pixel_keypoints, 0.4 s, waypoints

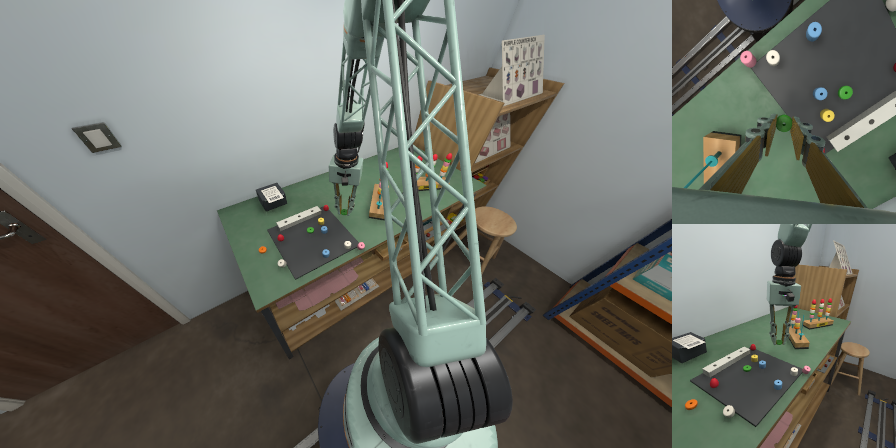R 38 -67 1004, 0 69 73, -98 -16 15, 29. Camera 785, 0 -69 -72

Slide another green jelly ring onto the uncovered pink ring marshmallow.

R532394482534432483526431481
